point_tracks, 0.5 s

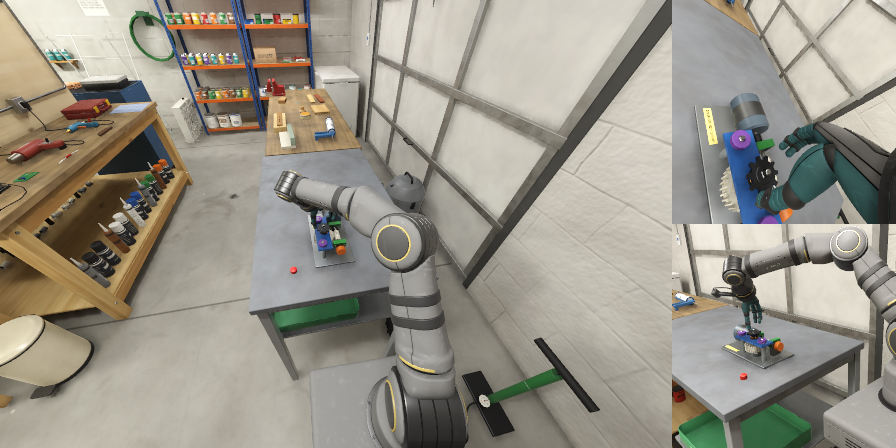R -41 -11 737, 0 72 69, 75 -46 48, 57, tips 12 4 104, 20 74 105, 5 74 105. Base. Camera 626, 0 -72 -69
0: (321.1, 189.6, 0.654)
1: (313.2, 225.1, 0.718)
2: (331.4, 214.6, 0.755)
3: (0.012, 0.004, 0.104)
4: (0.020, 0.074, 0.105)
5: (0.005, 0.074, 0.105)
base: (0.000, 0.000, 0.000)

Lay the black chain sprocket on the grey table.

0: (321.0, 194.2, 0.664)
1: (313.3, 228.8, 0.729)
2: (331.3, 218.2, 0.766)
